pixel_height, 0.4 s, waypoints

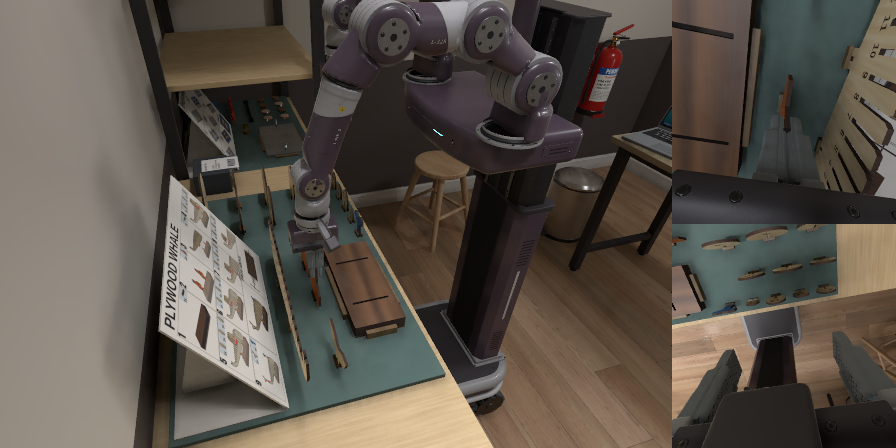R 7 396 1033, 0 100 0, -27 0 96, 94. L -51 610 665, 0 100 0, -96 0 -27, 4. Base. Camera 708, -1 59 80, 100 1 0

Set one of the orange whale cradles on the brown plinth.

R339108312500500500500 L314255134500496500496 B500500500
